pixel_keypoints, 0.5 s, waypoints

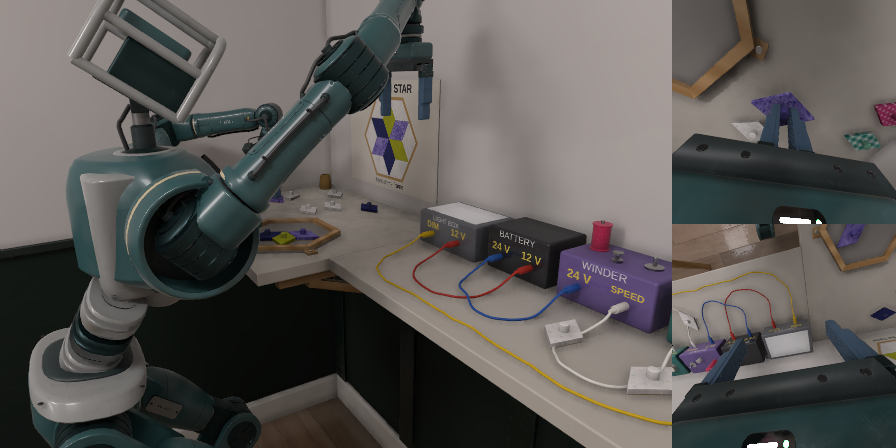R 130 -215 947, 3 96 29, -49 -24 84, 110. L -168 -86 1359, 3 95 30, -66 -20 72, 12. Base. Camera 373, -3 -96 -29

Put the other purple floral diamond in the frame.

R567232500 L430392400431463399437464406 B500500500
